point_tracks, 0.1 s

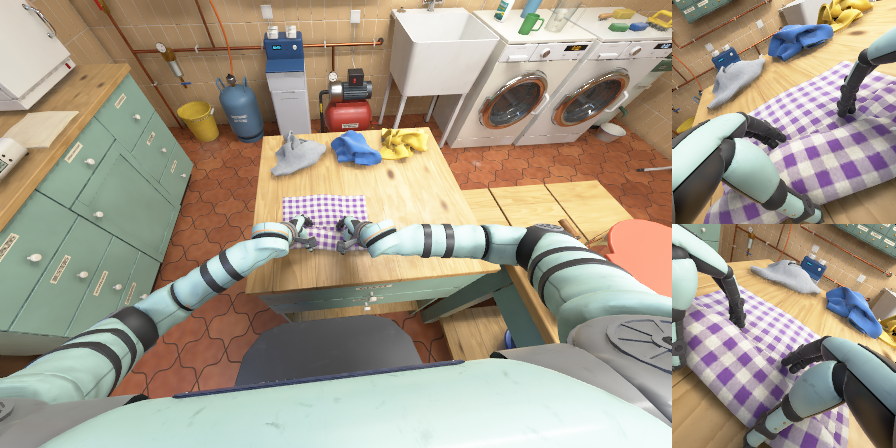R 16 41 668, -35 52 78, -10 -85 52, 77, tips 13 -6 104, 18 83 106, 3 85 106. L -78 35 670, 34 47 81, 10 84 -53, 76, tips 13 5 105, 18 -83 106, 3 -85 106. Base. Head -6 54. Camera 1425, 1 -53 -85
0: (357.6, 214.5, 0.575)
1: (342.4, 251.5, 0.643)
2: (338.8, 223.0, 0.694)
3: (0.013, -0.006, 0.104)
4: (0.018, 0.083, 0.106)
5: (0.003, 0.085, 0.106)
10: (288.3, 214.4, 0.572)
11: (309.4, 249.1, 0.644)
12: (308.2, 221.1, 0.695)
13: (0.013, 0.005, 0.105)
14: (0.018, -0.083, 0.106)
15: (0.003, -0.085, 0.106)
base: (0.000, 0.000, 0.000)
head: (-0.100, 0.949)

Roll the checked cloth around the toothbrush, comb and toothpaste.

0: (357.7, 214.5, 0.575)
1: (342.3, 250.8, 0.644)
2: (338.9, 223.6, 0.693)
3: (0.013, -0.004, 0.105)
4: (0.018, 0.082, 0.106)
5: (0.003, 0.085, 0.105)
10: (288.3, 214.4, 0.572)
11: (309.3, 247.7, 0.646)
12: (308.2, 222.4, 0.693)
13: (0.013, -0.004, 0.106)
14: (0.018, -0.078, 0.106)
15: (0.003, -0.084, 0.106)
